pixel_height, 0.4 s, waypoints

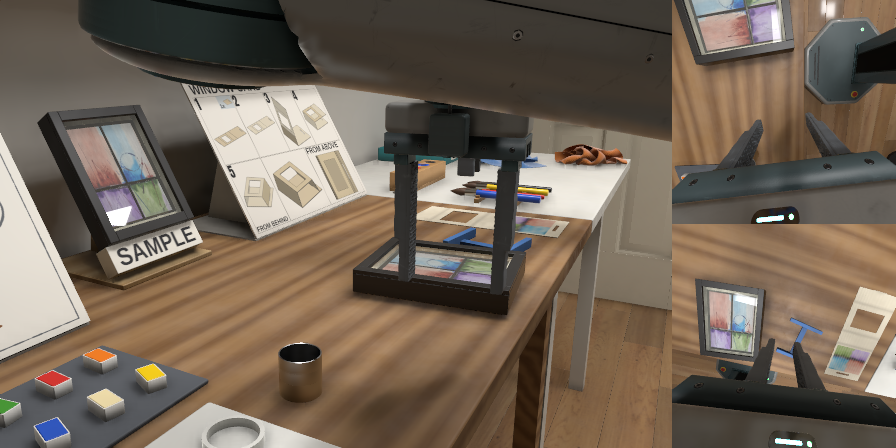R 203 154 914, 0 100 0, 40 0 91, 34. L 113 202 564, 0 100 0, 91 0 -41, 80. Base. Camera 297, 0 26 97, 100 1 0

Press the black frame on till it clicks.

done
